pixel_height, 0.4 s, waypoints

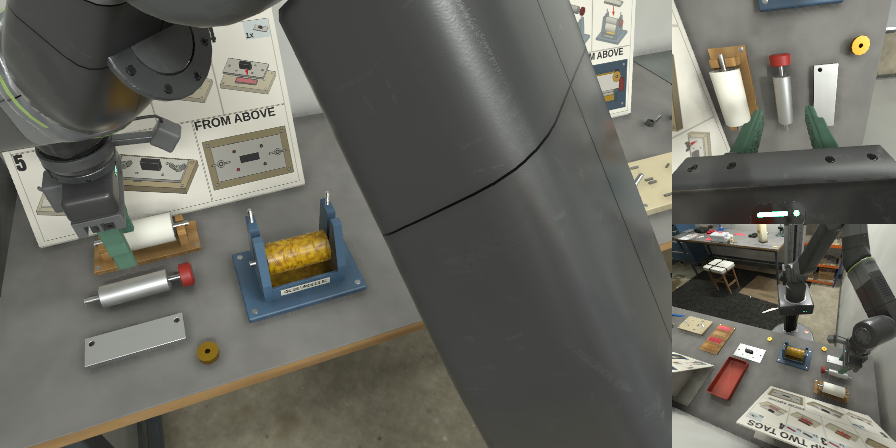R -249 424 369, 1 100 1, 34 1 -94, 49. Base. Camera 535, 2 72 69, 100 -2 0

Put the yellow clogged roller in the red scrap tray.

R155201169499500500501 B500500500
